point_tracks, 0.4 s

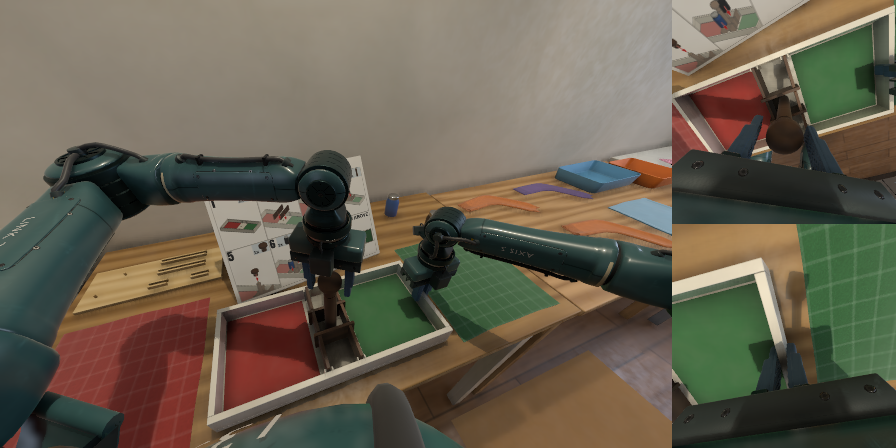R 204 170 545, 0 79 61, 95 -20 25, 10. L -12 111 408, 0 79 61, 97 14 -19, 58. Base. Camera 503, 0 -79 -61
0: (431.7, 258.7, 0.472)
1: (413.4, 294.7, 0.541)
2: (423.9, 291.3, 0.549)
10: (326.7, 233.5, 0.335)
11: (349.5, 287.9, 0.401)
12: (308.1, 279.6, 0.416)
base: (0.000, 0.000, 0.000)

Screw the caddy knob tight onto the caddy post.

0: (431.7, 258.7, 0.472)
1: (415.3, 294.1, 0.542)
2: (422.3, 291.9, 0.547)
10: (326.9, 233.7, 0.334)
11: (345.1, 273.9, 0.426)
12: (310.0, 295.0, 0.389)
